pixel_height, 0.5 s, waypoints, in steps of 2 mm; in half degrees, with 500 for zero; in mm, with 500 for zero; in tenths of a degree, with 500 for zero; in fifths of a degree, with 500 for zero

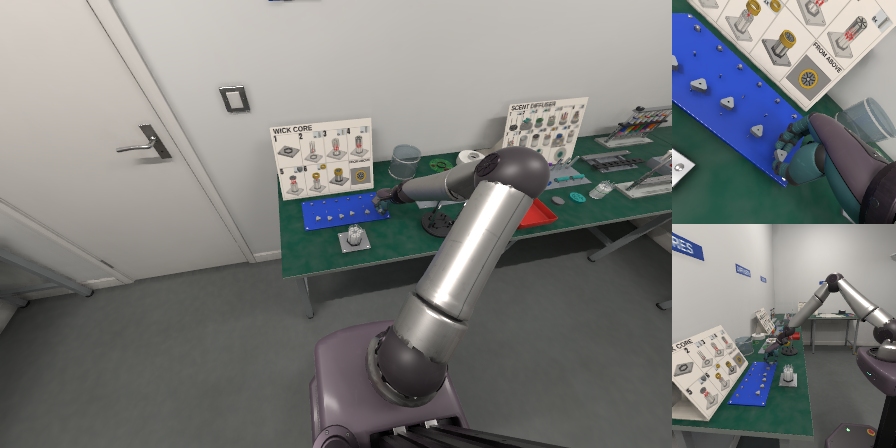R 186 709 632, 0 100 -1, -31 0 95, 16, tips 15 31 124, 24 61 125, 7 63 125, -10 41 62, -21 40 56. Base. Head -9 52. Camera 1517, 0 79 62, 100 0 0

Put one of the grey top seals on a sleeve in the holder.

R380208407500500500499t501501500i500500500m499499500r500500502l501499502
